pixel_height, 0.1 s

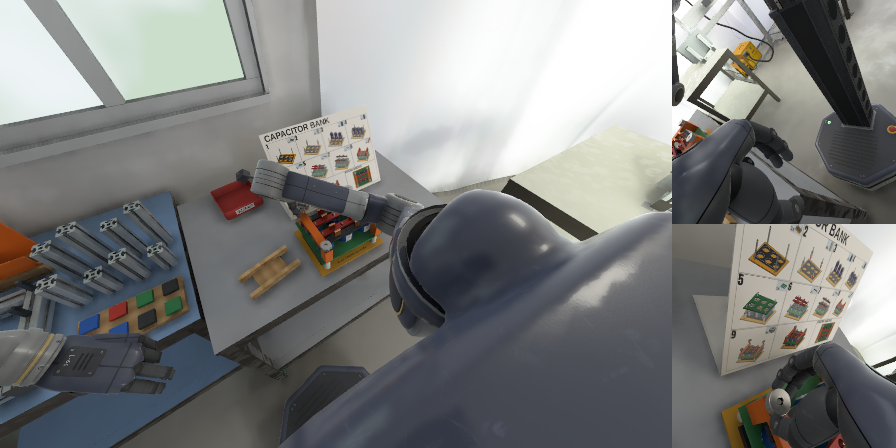R -108 506 469, 0 100 0, 34 0 94, 22, tips 11 27 124, 25 64 125, 6 64 125, -10 43 55, -22 41 51. L -331 473 34, 0 100 0, -100 0 -1, 40, tips 15 -19 124, 24 -74 125, 6 -74 126, -10 -40 66, -21 -39 60. Base. Head -43 51. Camera 636, 0 78 63, 100 0 0

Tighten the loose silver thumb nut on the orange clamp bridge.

R299208130500500500504t501498500i500504500m501503500r500500500l500500500 L144380162500500500499t500501500i501500500m499501500r500500500l500500499 B500500500
